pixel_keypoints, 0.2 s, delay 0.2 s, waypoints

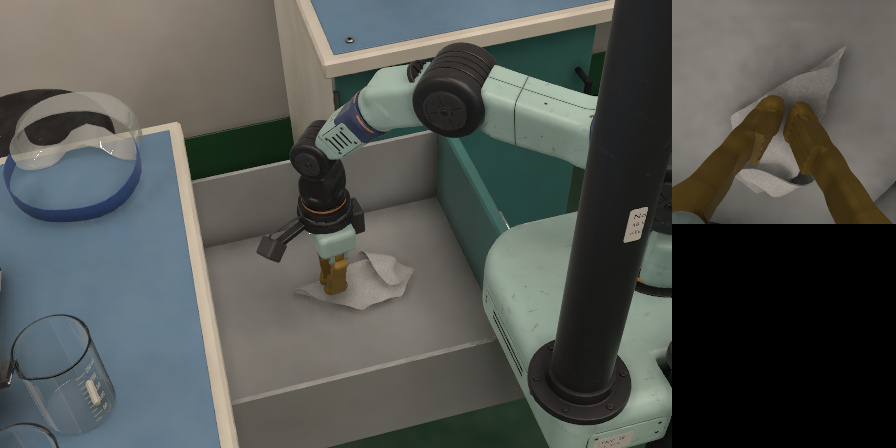R -4 74 1135, 7 71 70, -35 -64 68, 3. Camera 889, -7 -70 -71

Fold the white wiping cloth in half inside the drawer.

R493494499503600498496578501
